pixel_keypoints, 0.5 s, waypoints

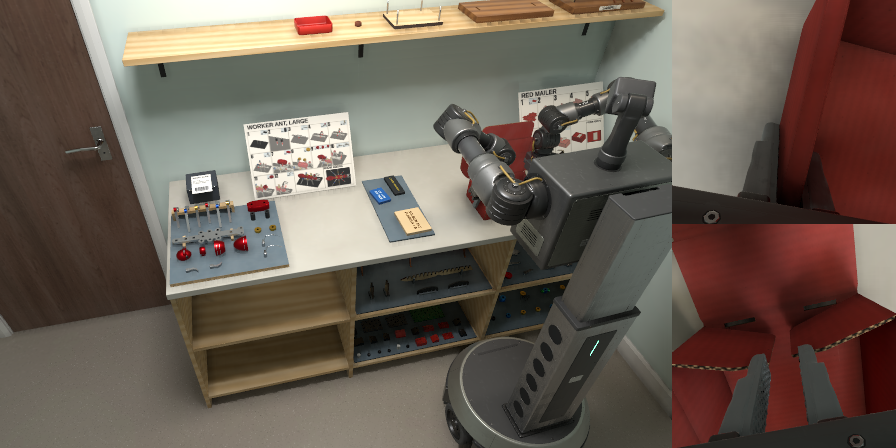R 765 -156 1922, -1 75 66, 24 65 -72, 23. L 554 -77 1917, -7 52 85, 97 -16 18, 10. Base. Camera 2037, 0 -75 -66

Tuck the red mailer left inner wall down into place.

R700404504688437506696448502 L649443504640469504636470505 B500500500
